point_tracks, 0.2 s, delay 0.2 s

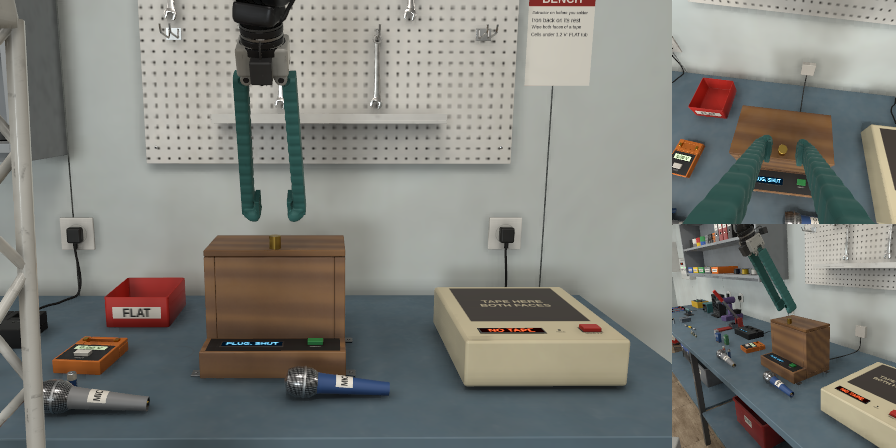R -111 -34 1097, -1 76 64, 100 0 1, 48. Camera 471, 0 -98 -18
0: (269.1, 147.8, 1.019)
1: (254.3, 204.1, 1.096)
2: (292.0, 204.2, 1.097)

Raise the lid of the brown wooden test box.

0: (268.9, 152.7, 1.023)
1: (257.4, 208.3, 1.101)
2: (289.5, 208.1, 1.101)
